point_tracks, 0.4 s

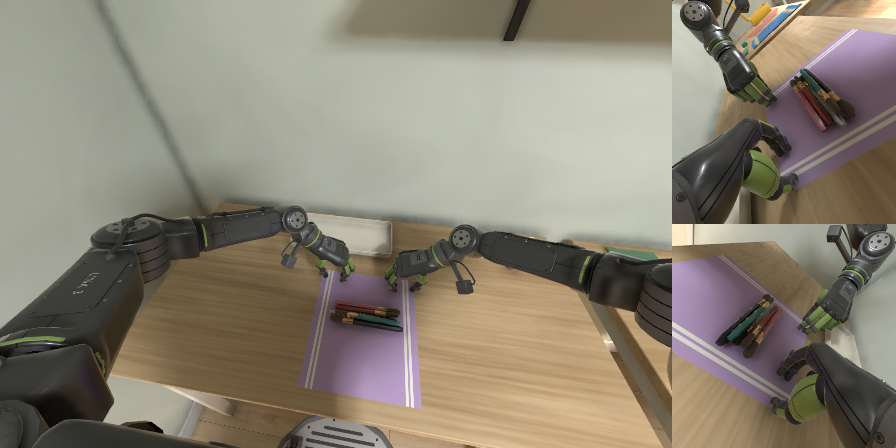R 185 173 690, 0 70 72, -99 -11 11, 31, tips 15 23 124, 24 70 125, 6 70 125, -10 41 66, -21 40 59. L -5 145 716, 1 70 72, -99 -9 9, 32, tips 15 -23 125, 24 -70 126, 7 -70 125, -10 -40 66, -21 -39 60. Base. Camera 1431, 0 -69 -72
0: (412.1, 260.3, 0.604)
1: (412.2, 287.6, 0.687)
2: (393.1, 284.9, 0.692)
3: (0.015, 0.023, 0.124)
4: (0.024, 0.070, 0.125)
5: (0.006, 0.070, 0.125)
6: (-0.010, 0.041, 0.066)
7: (-0.021, 0.040, 0.059)
10: (332.7, 247.4, 0.630)
11: (324.2, 273.1, 0.718)
12: (342.4, 275.0, 0.713)
13: (0.015, -0.023, 0.125)
14: (0.024, -0.070, 0.126)
15: (0.007, -0.070, 0.125)
16: (-0.010, -0.040, 0.066)
17: (-0.021, -0.039, 0.060)
base: (0.000, 0.000, 0.000)

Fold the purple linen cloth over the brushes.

0: (411.2, 260.7, 0.606)
1: (409.7, 287.9, 0.689)
2: (394.0, 285.7, 0.694)
3: (0.015, 0.028, 0.124)
4: (0.024, 0.066, 0.125)
5: (0.006, 0.065, 0.125)
6: (-0.010, 0.041, 0.065)
7: (-0.022, 0.040, 0.059)
10: (333.3, 248.1, 0.632)
11: (326.8, 274.0, 0.719)
12: (341.0, 275.4, 0.715)
13: (0.015, -0.029, 0.125)
14: (0.024, -0.063, 0.126)
15: (0.007, -0.065, 0.126)
